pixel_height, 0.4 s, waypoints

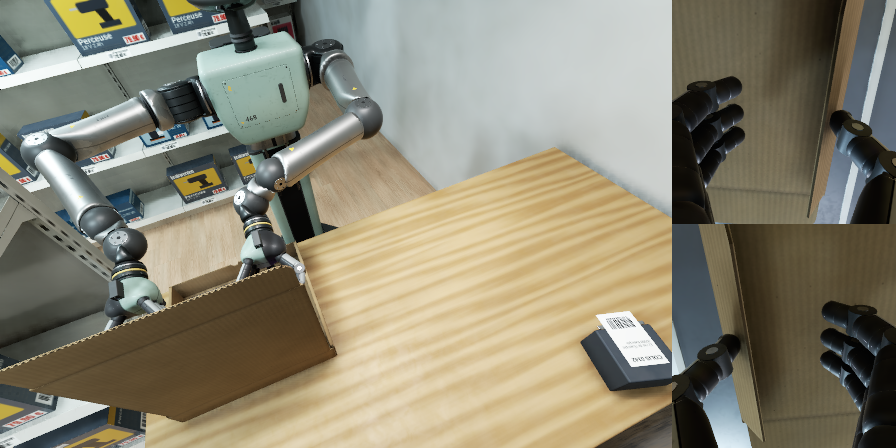R -408 506 174, 38 26 -89, 92 -1 40, 65, tips 0 -45 145, 23 37 146, 0 37 147, -23 38 147. L -174 503 262, 30 26 -92, 95 -1 31, 69, tips 0 47 145, 23 -41 147, 0 -41 147, -23 -41 147. Base. Camera 805, -9 74 66, 99 12 0

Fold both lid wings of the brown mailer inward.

R146354300500501500485t500505500i500500500m500500500r500500500 L270304302500500500485t500493500i500500500m500500500r500500500 B500500500
